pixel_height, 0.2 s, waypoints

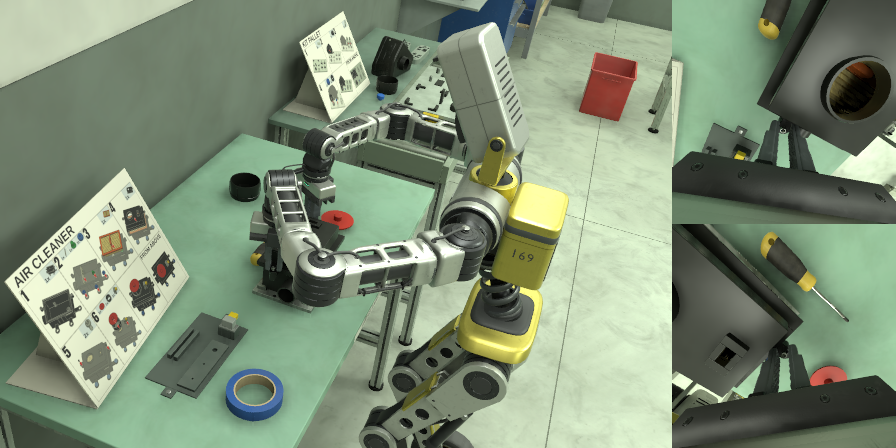R 48 971 1452, 0 100 0, -57 0 82, 14. L -30 968 1251, 0 100 0, 100 0 -6, 14. Base. Camera 1075, 6 56 83, 99 -11 0

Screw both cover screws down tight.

R310217104500444500500 L273263107500444500500 B500500500
